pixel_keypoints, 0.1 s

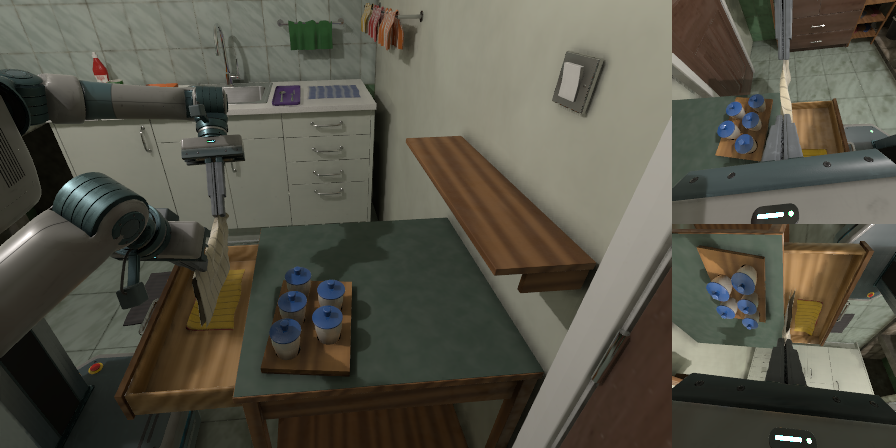R -243 70 648, 5 32 95, -100 -1 6, 2. L -255 -28 799, 13 97 -19, -98 11 -13, 2. Base. Camera 1437, -2 -84 -54

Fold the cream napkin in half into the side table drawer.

R331532501367559501359559500 L380402501379480501387479500 B500500500
